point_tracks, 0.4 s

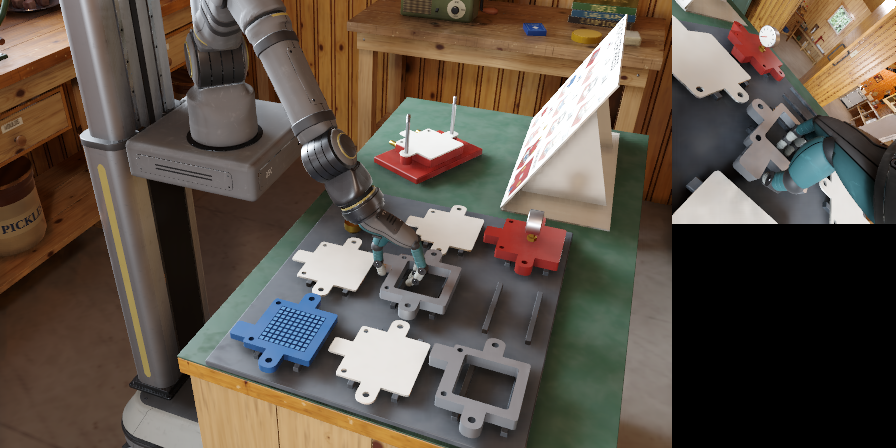R 94 75 1026, 0 84 55, 92 21 -33, 34, tips 13 16 105, 18 63 106, 4 63 106. Base. Camera 657, -1 -84 -55
0: (399.7, 205.7, 0.960)
1: (379.2, 267.8, 1.034)
2: (412.8, 276.0, 1.017)
3: (0.013, 0.016, 0.105)
4: (0.018, 0.063, 0.106)
5: (0.004, 0.063, 0.106)
base: (0.000, 0.000, 0.000)

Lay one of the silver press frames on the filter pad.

0: (399.4, 205.5, 0.960)
1: (380.3, 267.9, 1.034)
2: (411.3, 275.5, 1.017)
3: (0.013, 0.019, 0.105)
4: (0.018, 0.058, 0.106)
5: (0.004, 0.059, 0.106)
